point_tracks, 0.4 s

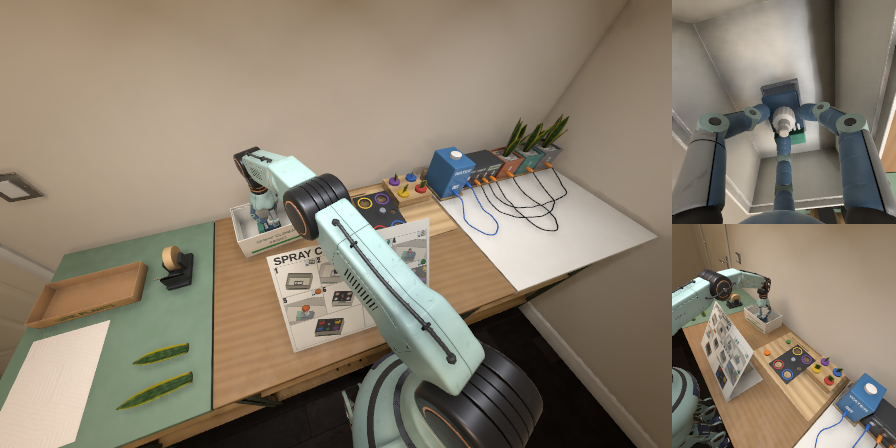R -247 -18 852, 0 64 77, -31 73 -61, 38, tips 0 -27 147, 24 14 147, -23 13 147. Base. Head -18 50. Camera 709, 0 -64 -77
0: (261.3, 194.7, 0.760)
1: (273.0, 212.9, 0.869)
2: (265.5, 223.9, 0.834)
3: (0.000, -0.027, 0.147)
4: (0.024, 0.014, 0.147)
5: (-0.023, 0.013, 0.147)
base: (0.000, 0.000, 0.000)
head: (-0.316, 0.873)

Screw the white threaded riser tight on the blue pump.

0: (261.4, 194.6, 0.760)
1: (272.2, 214.3, 0.864)
2: (266.4, 222.2, 0.839)
3: (0.000, -0.018, 0.147)
4: (0.015, 0.009, 0.147)
5: (-0.016, 0.010, 0.147)
head: (-0.313, 0.872)
